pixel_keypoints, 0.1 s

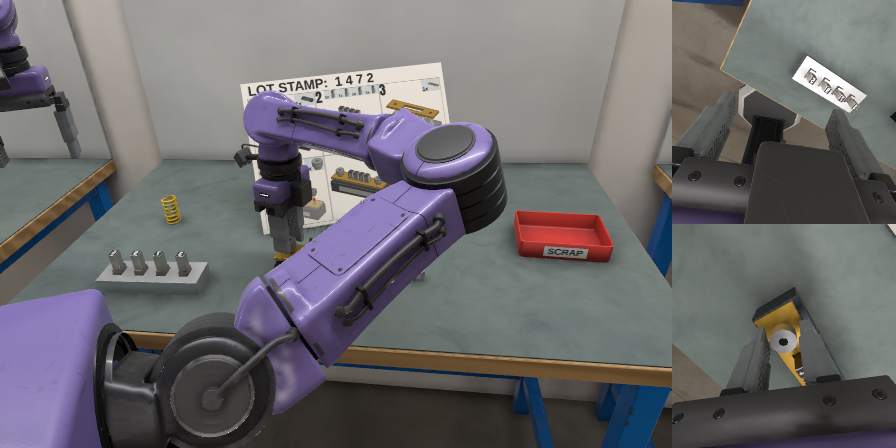R -80 26 835, 5 86 51, 48 -47 75, 32. L -459 -110 754, 6 85 52, 97 -17 19, 94. Camera 519, -5 -85 -52

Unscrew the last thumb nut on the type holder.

R445426500445532503459511498 L172275500
